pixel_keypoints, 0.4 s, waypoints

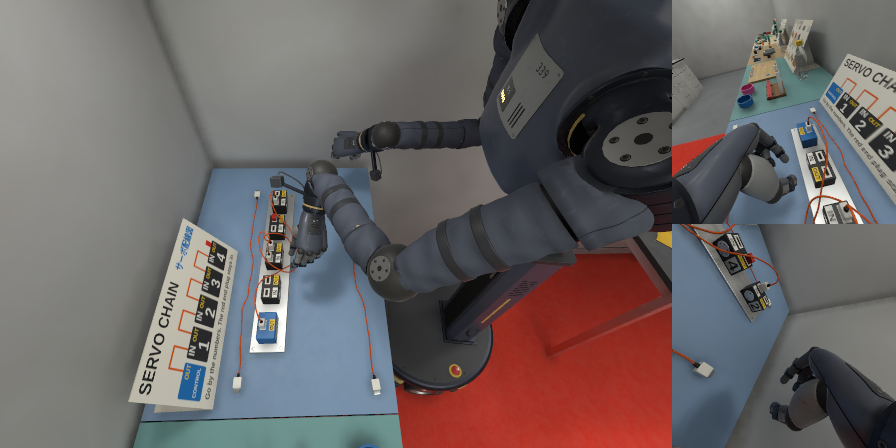R 28 -217 1014, 2 2 100, -100 -6 2, 17, tips 15 24 124, 15 69 126, 6 43 74, -10 40 66, -21 39 59. L -109 86 790, -42 60 68, -18 -79 58, 10, tips 15 -29 125, 15 -64 126, 6 -44 74, -10 -40 66, -21 -39 60. Base. Camera 1560, 2 -59 -81

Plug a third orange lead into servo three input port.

R508384500515399500501398500t500500500i500500500m500500500r500500500l500500499 L474508500456544497457555503t500500500i500500500m500500500r500500500l499500499 B452496594
